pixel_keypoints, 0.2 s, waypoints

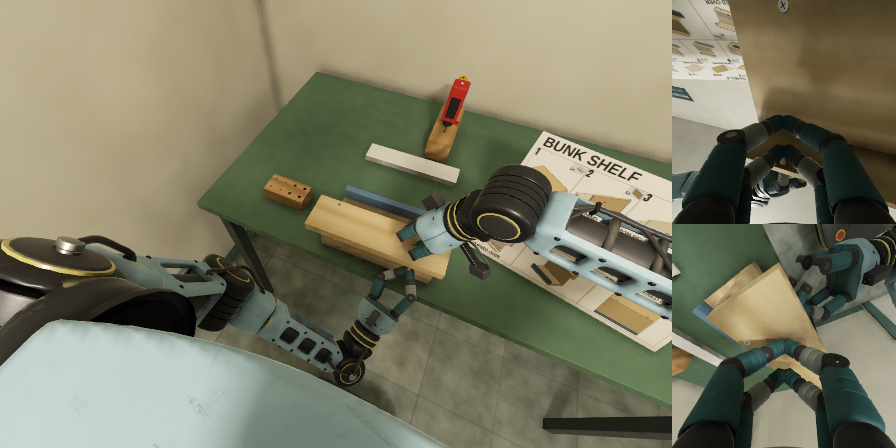R 142 25 546, -25 22 94, -81 49 -32, 0, tips 18 -4 129, 19 4 130, -19 5 130, -19 -4 130. L 144 101 608, 57 -82 1, -77 -53 35, 0, tips 19 4 130, 19 -6 131, -19 -5 130, -19 5 131. Base. Head 27 56. Camera 671, 0 -55 -83

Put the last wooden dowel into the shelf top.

R616498500580515500572523500t500532475i500455455m500456454r500544454 L536642494566566493574574493t500468473i500545454m500544454r500455453 B500500500
